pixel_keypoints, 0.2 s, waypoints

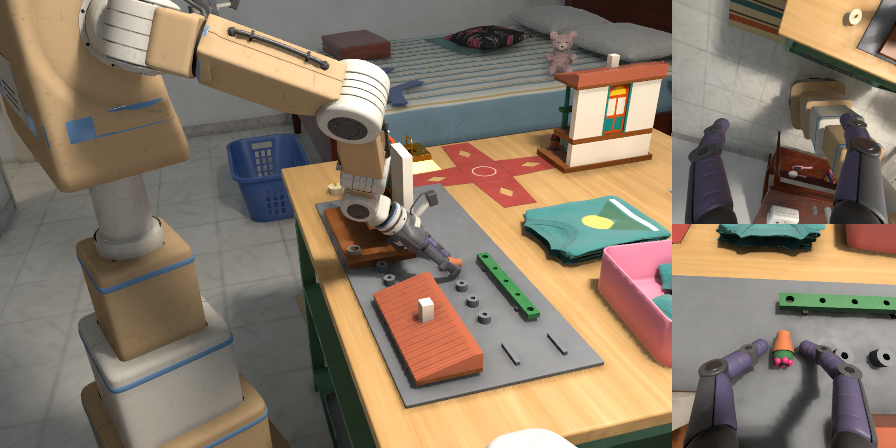R 219 72 1212, 74 51 44, 21 45 -87, 36, tips 0 -27 146, 0 26 147. L -296 -390 1507, 7 88 47, 56 36 -75, 126, tips 0 75 146, 0 -74 147. Base. Camera 1457, -7 -88 -47

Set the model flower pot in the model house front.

R569508500607546497616563503t500504500i500495500 L369180500 B500500500
